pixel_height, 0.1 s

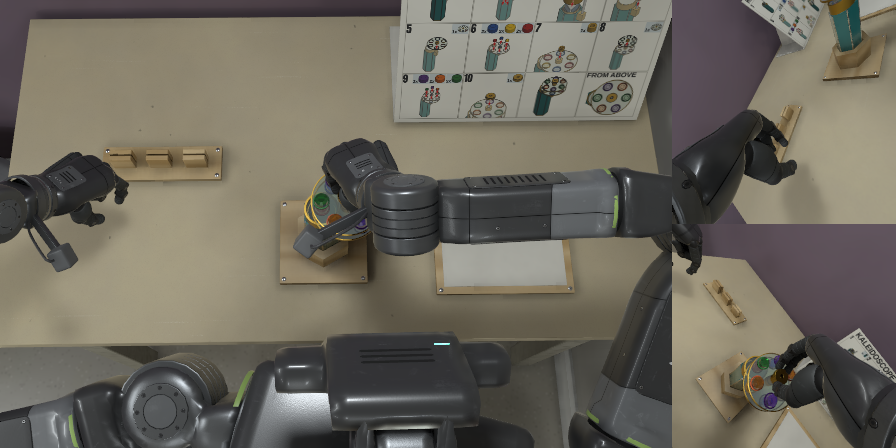R 20 864 317, 0 100 0, -39 0 92, 17, tips 15 31 124, 24 63 125, 6 64 125, -10 40 62, -21 40 56. L -328 963 333, -1 100 0, -66 -1 -76, 13, tips 15 -27 125, 15 -67 125, 7 -44 74, -10 -40 66, -21 -39 60. Base. Camera 1091, 1 95 31, 100 -1 0

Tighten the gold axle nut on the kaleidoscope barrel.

R347194226500500500485t501513497i499494498m500495498r500500497l500500498 L107207128500500500499i500501500m500500500r500500500l500500500 B500500500
